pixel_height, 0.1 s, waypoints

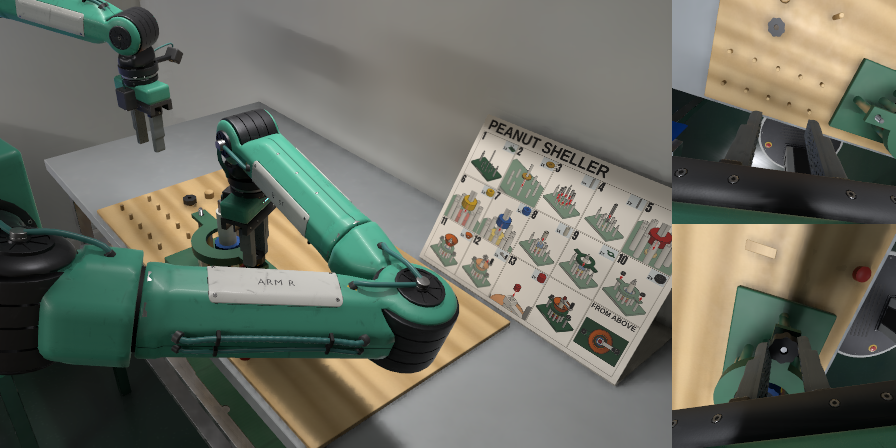R -126 599 838, -1 100 1, -41 1 -91, 27. L -349 522 1094, 0 100 0, 75 0 -67, 44. Camera 723, 1 54 84, 100 -1 0

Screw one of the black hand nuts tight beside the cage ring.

R255251125500568500496 L150140201
